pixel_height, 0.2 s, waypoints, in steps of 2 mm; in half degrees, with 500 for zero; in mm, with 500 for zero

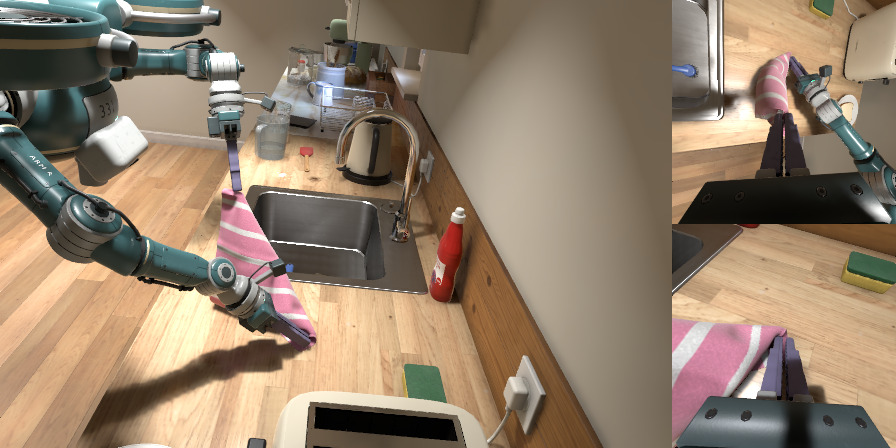R 8 650 790, 70 68 21, 28 0 -96, 4. L -150 404 934, 22 88 -43, 16 -47 -87, 2. Camera 1576, 5 45 89, 99 -11 0

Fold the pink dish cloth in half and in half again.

R301338463500500500503 L245187577518501499502
